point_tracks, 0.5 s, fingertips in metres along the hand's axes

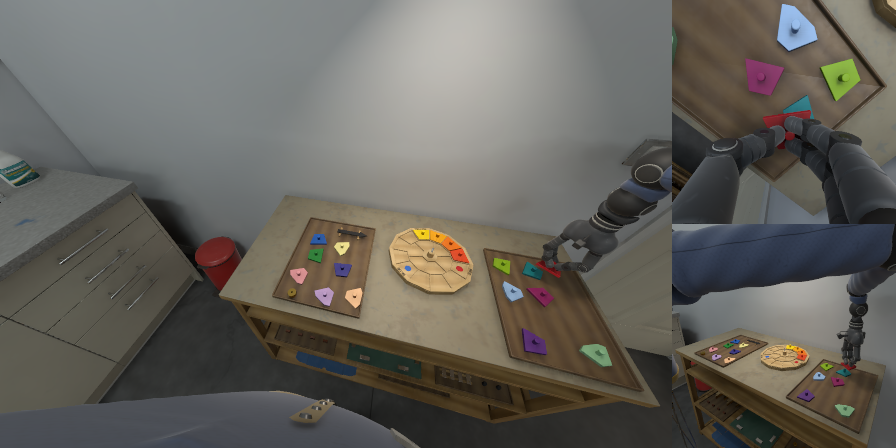R 732 131 739, 1 71 70, -43 -63 64, 0, tips 0 -10 176, 15 10 178, -15 13 179. Base. Camera 710, -1 -71 -70
0: (585.1, 238.5, 0.655)
1: (560.2, 264.9, 0.733)
2: (553.7, 260.4, 0.746)
3 thumb: (0.000, -0.010, 0.176)
4 index: (0.015, 0.010, 0.178)
5 middle: (-0.015, 0.013, 0.179)
base: (0.000, 0.000, 0.000)

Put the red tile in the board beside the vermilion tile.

0: (564.9, 236.9, 0.661)
1: (542.5, 262.7, 0.740)
2: (535.4, 259.3, 0.750)
3 thumb: (0.000, -0.006, 0.175)
4 index: (0.015, 0.008, 0.177)
5 middle: (-0.015, 0.009, 0.177)
